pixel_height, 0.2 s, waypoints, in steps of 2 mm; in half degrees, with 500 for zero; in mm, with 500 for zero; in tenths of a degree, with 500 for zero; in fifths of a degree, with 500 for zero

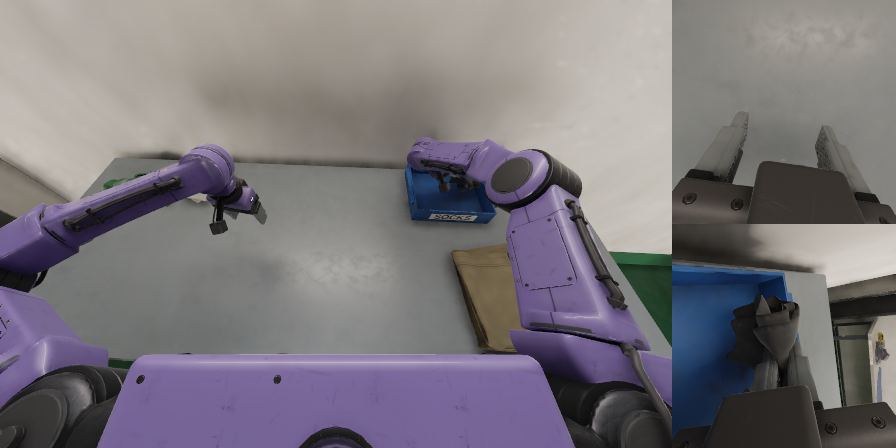R 427 544 559, 83 52 20, 53 -85 -3, 12. L -238 501 348, 0 98 17, 98 3 -19, 70. Base. Head 0 57. Camera 1453, 0 84 54, 100 0 0

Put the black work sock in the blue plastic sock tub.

R466173450500499500494 L248215476
